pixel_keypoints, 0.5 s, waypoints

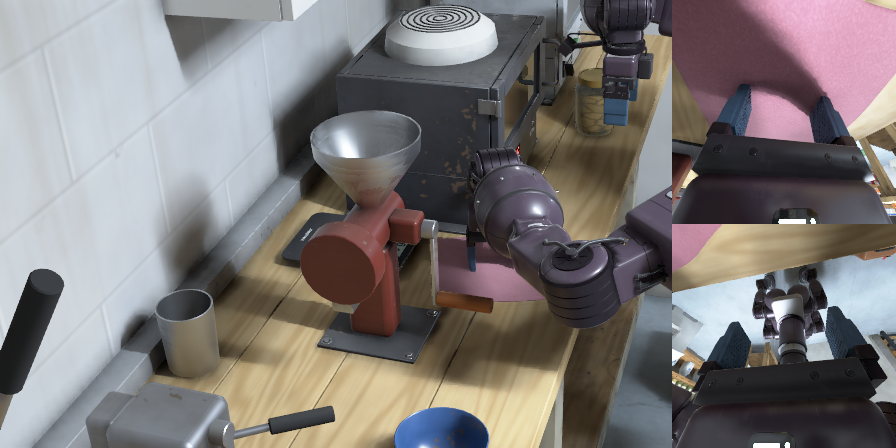R 490 -204 1884, 8 86 50, 37 -49 79, 94. L 276 61 1869, 8 86 50, 99 -2 -12, 74. Camera 1021, -8 -86 -50

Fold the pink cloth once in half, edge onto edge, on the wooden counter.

R786223499776341499787302500 L659464498683556499636557498
